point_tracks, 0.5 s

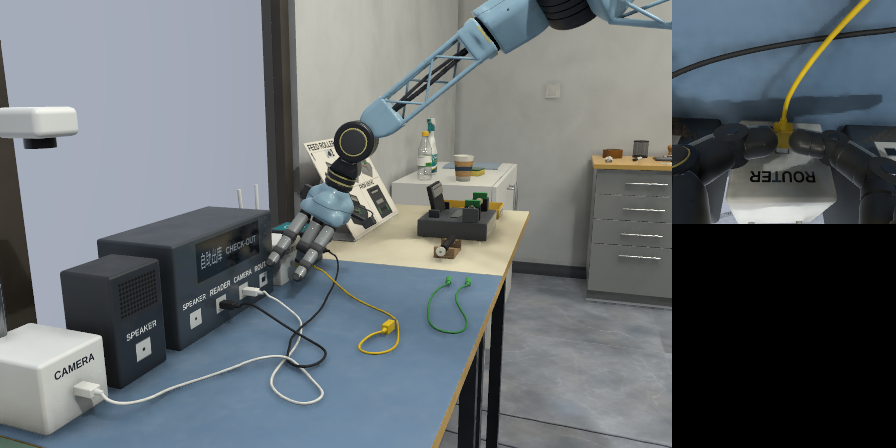R -63 79 1235, -38 89 27, -32 15 -94, 8, tips 0 -17 158, 30 126 155, 0 14 160, -30 126 156. Camera 382, -1 -98 -21
0: (326.3, 209.9, 1.202)
1: (307.6, 258.8, 1.248)
2: (302.7, 261.5, 1.221)
3: (0.000, -0.017, 0.158)
4: (0.030, 0.126, 0.155)
5: (0.000, 0.014, 0.160)
6: (-0.030, 0.126, 0.156)

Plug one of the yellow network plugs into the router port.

0: (323.1, 209.6, 1.205)
1: (303.8, 258.8, 1.247)
2: (300.3, 260.7, 1.228)
3: (0.000, -0.010, 0.154)
4: (0.030, 0.126, 0.156)
5: (0.000, 0.001, 0.153)
